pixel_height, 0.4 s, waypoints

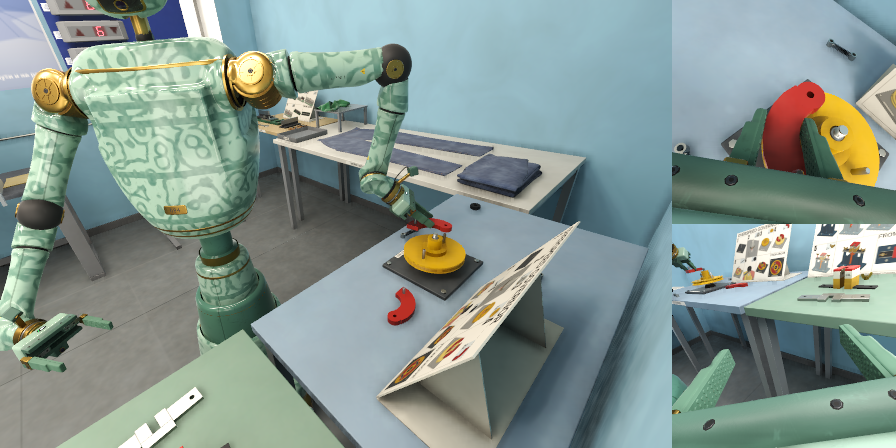R -610 547 472, 98 7 -19, -19 -7 -98, 110. L 243 468 805, 77 63 -12, -16 1 -99, 37. Base. Camera 590, -3 50 87, 100 7 0

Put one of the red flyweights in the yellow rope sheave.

R083343043500500500500 L427220118500500500490 B500500500
